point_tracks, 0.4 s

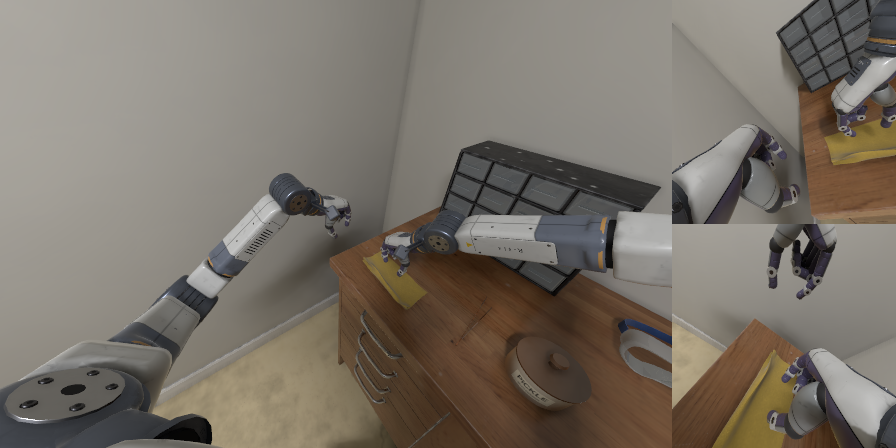R 164 119 649, 0 79 61, -50 -53 69, 28, tips 15 17 124, 15 76 125, 7 43 74, -10 40 66, -21 39 60. L 14 13 656, 18 70 69, -64 62 -46, 24, tips 15 -20 125, 15 -74 125, 6 -43 74, -10 -40 66, -21 -39 59. Base. Camera 1457, 0 -79 -61
0: (398.8, 232.6, 0.575)
1: (397.3, 269.7, 0.633)
2: (386.3, 258.9, 0.666)
3: (0.015, 0.017, 0.124)
4: (0.015, 0.076, 0.125)
5: (0.007, 0.043, 0.074)
6: (-0.010, 0.040, 0.066)
7: (-0.021, 0.039, 0.060)
10: (332.1, 195.2, 0.573)
11: (335.0, 232.2, 0.646)
12: (344.5, 222.7, 0.666)
13: (0.015, -0.020, 0.125)
14: (0.015, -0.074, 0.125)
15: (0.006, -0.043, 0.074)
16: (-0.010, -0.040, 0.066)
17: (-0.021, -0.039, 0.059)
base: (0.000, 0.000, 0.000)

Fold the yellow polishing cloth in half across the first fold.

0: (393.8, 243.2, 0.599)
1: (393.0, 278.1, 0.656)
2: (382.2, 267.4, 0.688)
3: (0.016, 0.016, 0.124)
5: (0.007, 0.043, 0.073)
10: (332.0, 195.3, 0.574)
11: (334.9, 232.3, 0.646)
12: (344.4, 222.8, 0.667)
14: (0.014, -0.075, 0.126)
15: (0.006, -0.044, 0.073)
